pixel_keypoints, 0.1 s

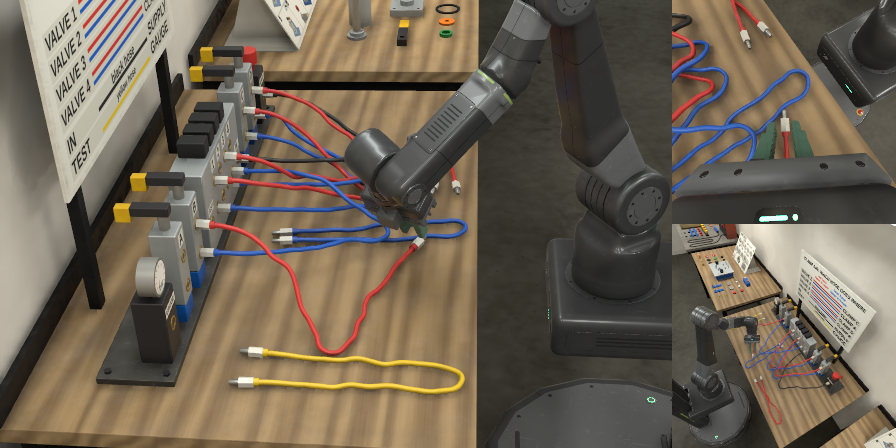R 132 6 1775, 32 47 82, 84 26 -48, 22. Base. Camera 1025, -5 -84 -54

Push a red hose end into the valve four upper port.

R558465506566511505588521505 B500500500
